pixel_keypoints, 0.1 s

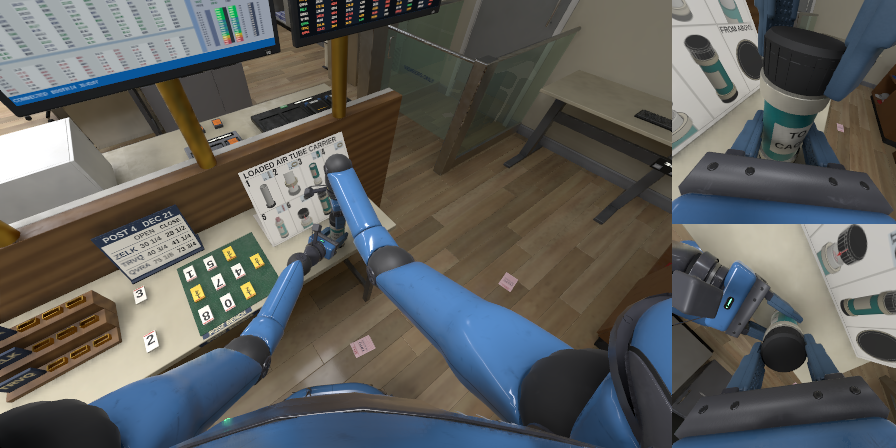R 6 -20 891, 0 61 80, -23 -77 59, 55. L 7 32 963, 54 -42 73, 82 45 -35, 52. Base. Camera 848, 0 -61 -80

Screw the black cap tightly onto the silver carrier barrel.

R501454503498501506502479499 L482537505508519507494508503 B500500500
